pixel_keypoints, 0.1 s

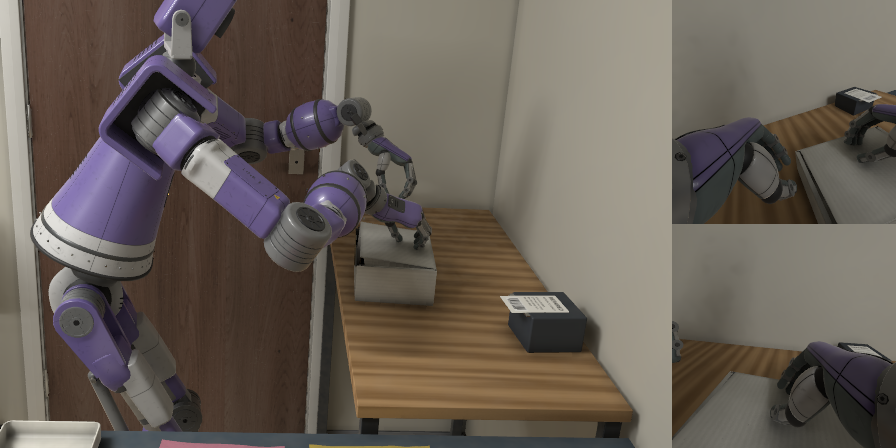R 159 28 1871, 15 66 73, 98 -3 -17, 24, tips 15 27 125, 21 66 125, 4 66 125, -12 66 121. L 138 -72 2006, -5 99 -10, -100 -6 -1, 22, tips 15 -28 124, 21 -65 125, 4 -66 126, -12 -66 122. Base. Camera 748, 6 -94 -33

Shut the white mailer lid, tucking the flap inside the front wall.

R563464501559520502581518501t498496500i500501500m500500500r500499500 L559379500549452500564454500t500500500m500499500r500500500 B500500500
